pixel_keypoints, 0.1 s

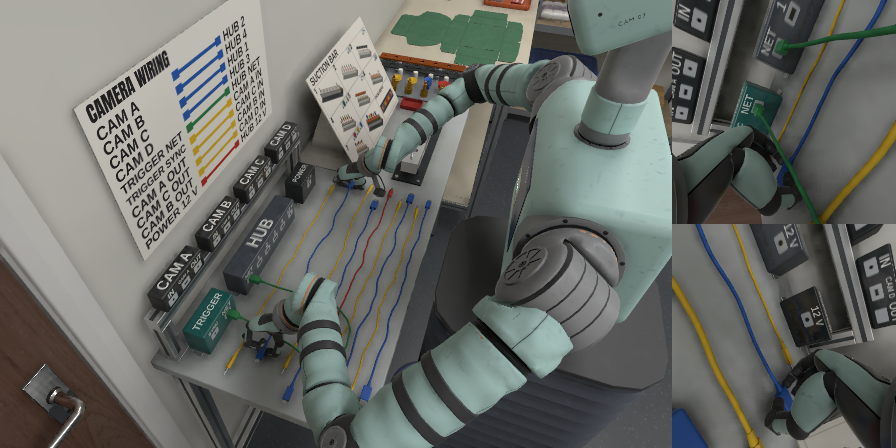R 40 -100 1251, 9 40 91, -96 -20 19, 7, tips 15 26 90, 15 53 91, 5 37 62. L -146 255 906, -13 89 44, 94 25 -24, 4, tips 14 -27 90, 15 -52 91, 5 -37 62. Base. Camera 829, 0 -70 -72

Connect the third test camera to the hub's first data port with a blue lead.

R510411501517445502511444501t500500499i501497499m500500499 L429618501430693501422689500t500500500i500503501m500500500 B500500500
